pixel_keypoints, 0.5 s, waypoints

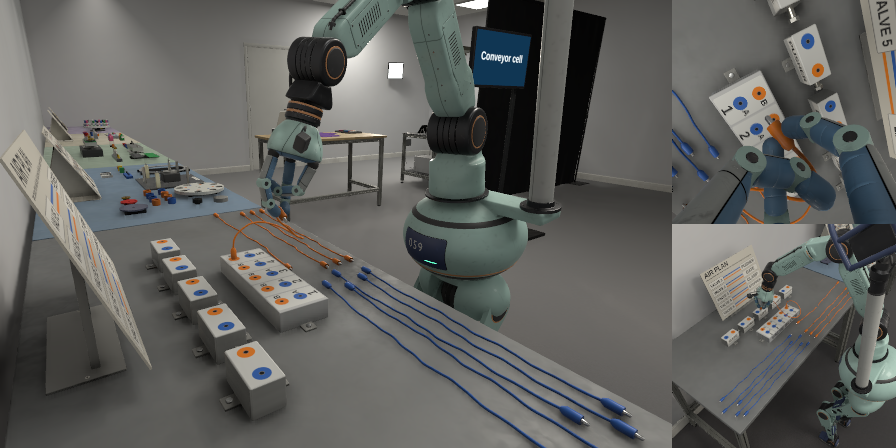R -96 -23 683, -26 96 11, -91 -28 29, 18, tips 0 28 102, 12 -1 143, -9 -5 139. Base. Camera 390, 1 -95 -30

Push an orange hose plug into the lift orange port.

R424409558390495570375478548t500500500i480496488m519501489 B500500500
